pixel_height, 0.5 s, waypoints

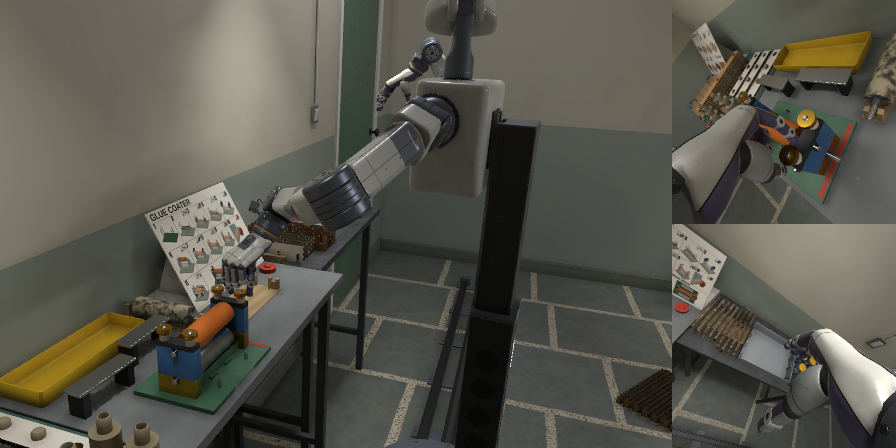R 209 186 1913, 0 100 0, -91 0 40, 96, tips 15 -12 123, 21 106 124, 4 106 125, -13 107 122, -28 104 102. L -204 541 1173, 0 100 0, 80 0 60, 5, tips -3 -32 124, 32 -60 125, 7 -45 69, -10 -42 62, -21 -40 56. Base. Camera 701, 1 30 95, 100 -4 0

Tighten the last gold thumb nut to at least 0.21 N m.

R394108515 L239290159500500500511t519506500i483493500m500500499r500500500l501500499 B500500500
